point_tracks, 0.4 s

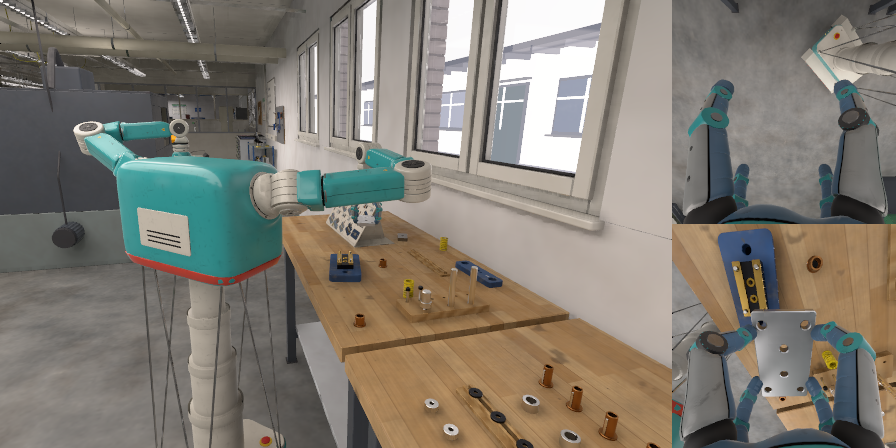R 101 -19 1294, -2 97 25, 64 20 -74, 78, tips 0 -46 123, 45 0 123, 0 46 123, -45 0 123. L -595 -156 1523, -1 97 26, 88 13 -46, 126, tips 0 73 123, 73 0 123, 0 -73 123, -73 0 123. Base. Camera 529, 1 -97 -26
0: (366.7, 181.4, 1.264)
1: (355.3, 214.4, 1.330)
2: (375.8, 220.1, 1.257)
3: (0.000, -0.046, 0.123)
4: (0.045, 0.000, 0.123)
5: (0.000, 0.046, 0.123)
6: (-0.045, 0.000, 0.123)
10: (180.7, 152.2, 1.492)
11: (196.8, 184.8, 1.489)
12: (170.7, 181.6, 1.556)
13: (0.000, 0.073, 0.123)
14: (0.073, 0.000, 0.123)
15: (0.000, -0.073, 0.123)
16: (-0.073, 0.000, 0.123)
base: (0.000, 0.000, 0.000)

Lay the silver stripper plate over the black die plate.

0: (363.5, 186.1, 1.276)
1: (353.6, 219.0, 1.336)
2: (370.9, 223.9, 1.275)
3: (0.000, -0.008, 0.109)
4: (-0.007, 0.003, 0.097)
5: (-0.002, -0.007, 0.097)
6: (0.007, 0.003, 0.096)
10: (180.6, 152.2, 1.491)
11: (196.7, 184.8, 1.489)
12: (170.7, 181.6, 1.556)
